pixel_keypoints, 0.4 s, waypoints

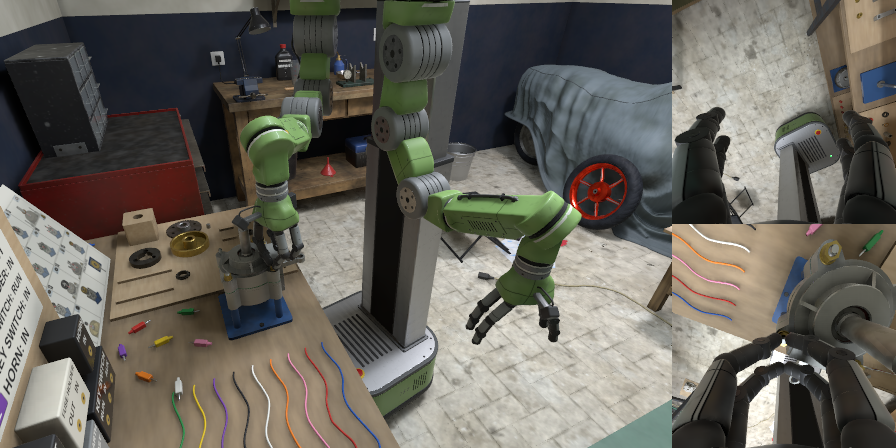R -119 72 810, 1 85 52, -74 -35 58, 2, tips 19 -9 146, 18 9 145, -18 7 144, -18 -7 144. L 344 208 756, 1 85 52, -100 2 -2, 126, tips 18 74 147, 18 -74 147, -18 -74 147, -18 74 147. Base. Camera 645, -1 -85 -52

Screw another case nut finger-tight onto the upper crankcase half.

R439477497445554498442548496t500513495i500482492m500485494r500515494 L688585500 B500500500
